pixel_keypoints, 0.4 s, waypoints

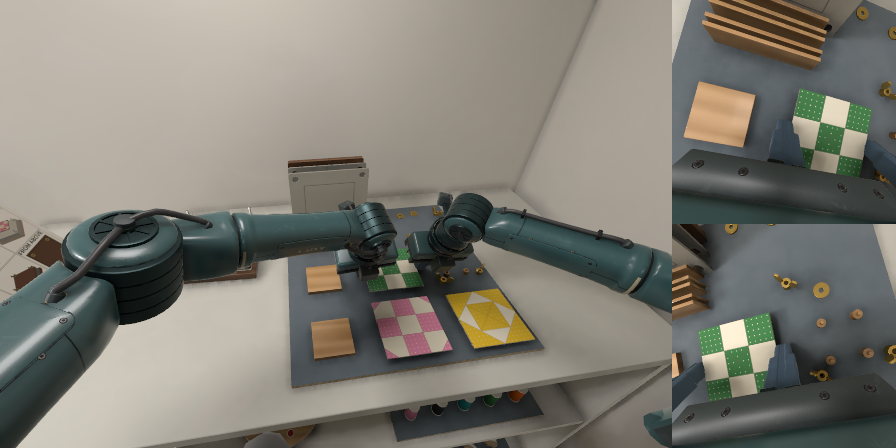R 183 87 645, -11 46 88, 99 -3 14, 0. L 52 100 633, -1 45 89, 99 -15 8, 0. Base. Head -12 38. Camera 495, 0 -79 -61

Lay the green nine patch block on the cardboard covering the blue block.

R603516484574552485583552486 L531528481531561484521563485 B500500500 E500500
